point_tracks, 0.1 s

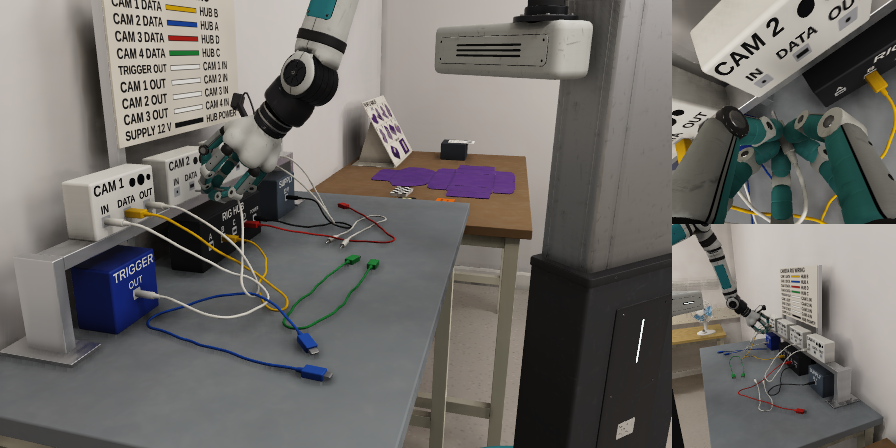R -208 -62 982, -67 63 40, 69 72 1, 14, tips 0 -15 144, 12 -4 142, 11 11 144, -11 10 143, -11 -4 142. Base. Camera 401, 0 -96 -29
0: (255.8, 137.8, 0.934)
1: (205.5, 179.3, 0.982)
2: (219.4, 193.8, 0.982)
3: (0.000, -0.015, 0.144)
4: (0.012, -0.004, 0.142)
5: (0.011, 0.011, 0.144)
6: (-0.011, 0.010, 0.143)
7: (-0.011, -0.004, 0.142)
base: (0.000, 0.000, 0.000)

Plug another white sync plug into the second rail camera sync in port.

0: (245.3, 138.7, 0.942)
1: (197.9, 182.9, 0.987)
2: (206.1, 191.5, 0.988)
3: (0.000, -0.015, 0.143)
4: (0.013, -0.004, 0.142)
5: (0.006, 0.009, 0.142)
6: (-0.006, 0.009, 0.141)
